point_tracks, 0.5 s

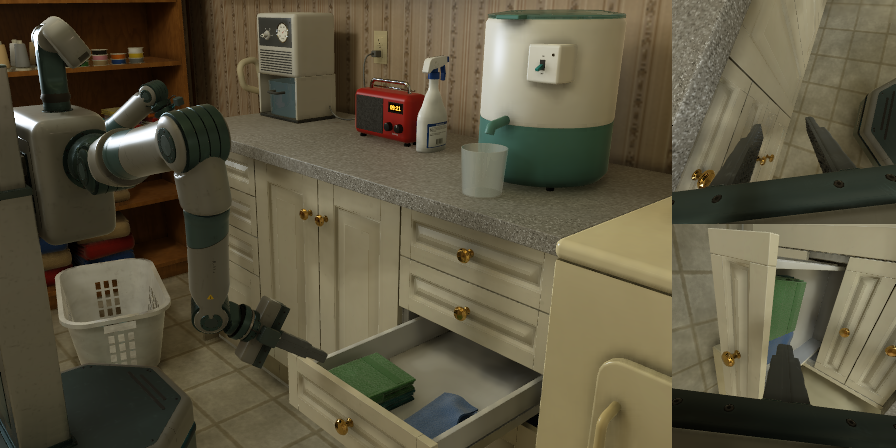R -34 270 1354, 78 42 46, 44 -89 7, 0. L -438 -189 2093, 50 84 19, -43 43 -79, 64. Camera 853, -1 -95 -32
0: (270.1, 334.1, 1.299)
1: (316.1, 358.7, 1.353)
2: (320.4, 349.9, 1.354)
10: (176.9, 130.8, 2.070)
11: (189.6, 168.4, 2.059)
12: (205.3, 158.9, 2.126)

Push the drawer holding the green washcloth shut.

0: (257.1, 367.0, 1.320)
1: (304.4, 387.5, 1.374)
2: (308.3, 378.7, 1.375)
10: (176.9, 130.9, 2.070)
11: (189.7, 168.5, 2.059)
12: (205.3, 159.0, 2.126)
